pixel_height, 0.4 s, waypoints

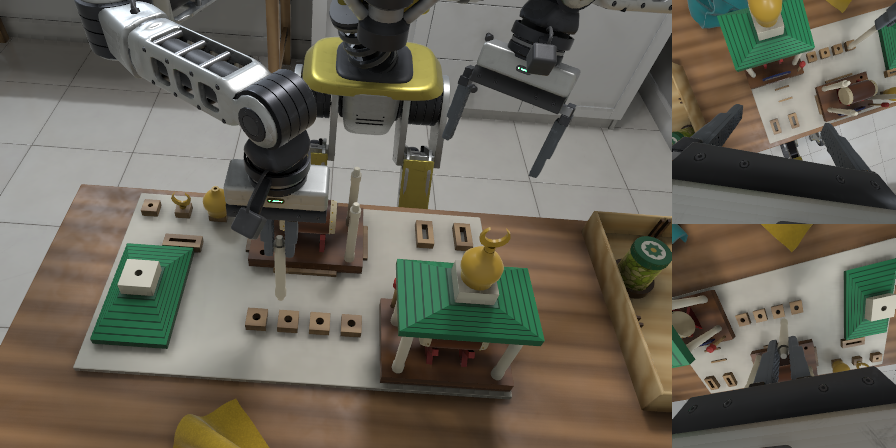R -39 527 413, 0 100 0, -100 0 4, 15. L 229 444 521, -19 94 -29, -85 0 53, 110. Base. Camera 701, 5 76 65, 100 -6 0

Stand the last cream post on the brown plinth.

R258194185501500500485 L492147257 B500500500
